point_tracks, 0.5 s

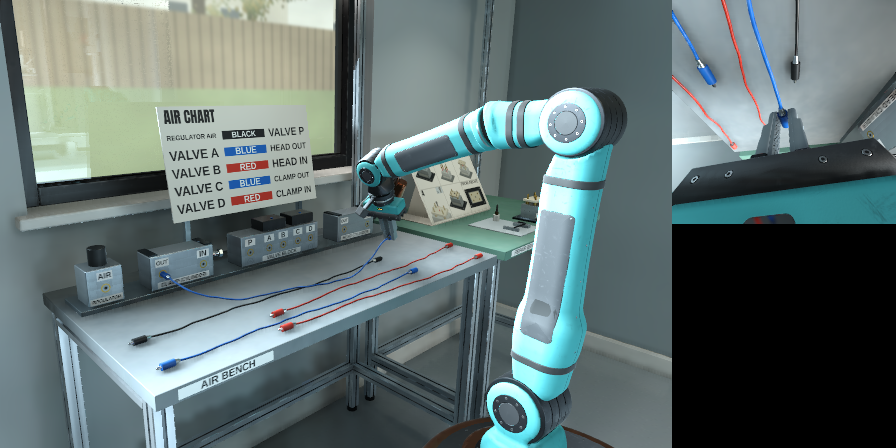R 157 31 1489, 23 80 55, -82 -15 55, 13. Camera 483, 1 -97 -25
0: (382.0, 199.1, 1.423)
1: (394.4, 234.5, 1.480)
2: (384.5, 232.8, 1.498)

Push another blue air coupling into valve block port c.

0: (363.1, 192.3, 1.404)
1: (367.8, 227.0, 1.476)
2: (360.8, 226.6, 1.480)
